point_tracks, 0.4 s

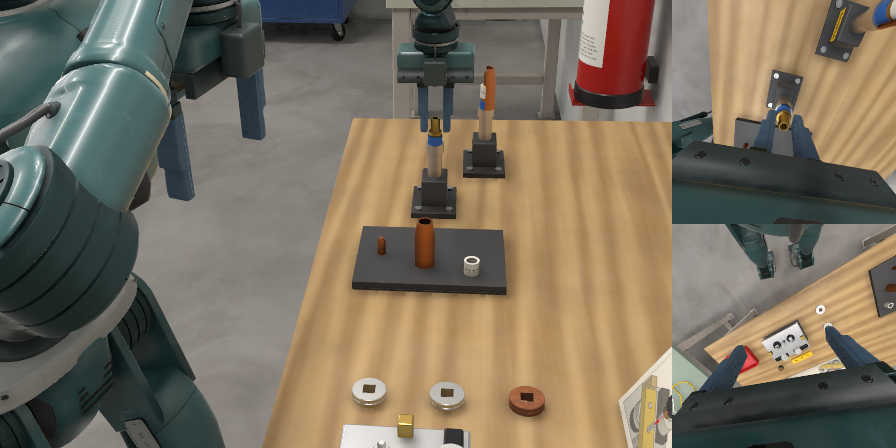R -100 -61 746, 4 86 51, 41 -48 77, 110. L 152 -154 1333, 5 86 51, 99 2 -14, 23. Base. Camera 695, -4 -86 -51
0: (200.5, 14.1, 0.685)
1: (175.6, 186.0, 0.696)
2: (254.6, 122.3, 0.796)
10: (435.0, 46.1, 1.272)
11: (448.6, 121.9, 1.330)
12: (420.5, 121.8, 1.336)
base: (0.000, 0.000, 0.000)

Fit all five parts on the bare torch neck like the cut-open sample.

10: (435.3, 46.0, 1.270)
11: (442.7, 117.0, 1.345)
12: (426.0, 126.4, 1.319)
